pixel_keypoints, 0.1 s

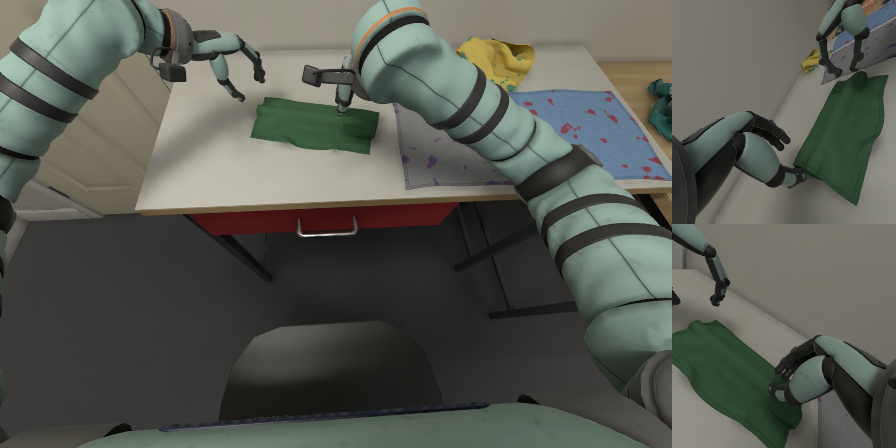R 8 -213 441, -26 29 92, 8 -94 32, 13, tips 13 28 103, 17 53 104, 3 55 105. L -162 -258 460, 23 33 91, -64 76 -11, 38, tips 13 -14 105, 18 -65 105, 3 -64 106. Base. Head -3 52. Camera 1243, 1 -41 -91

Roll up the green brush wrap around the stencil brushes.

R527231504501340499503315504t500500500i501500500m500498500 L375198495412317492426291496t500493500i500506500m500506500 B500500500
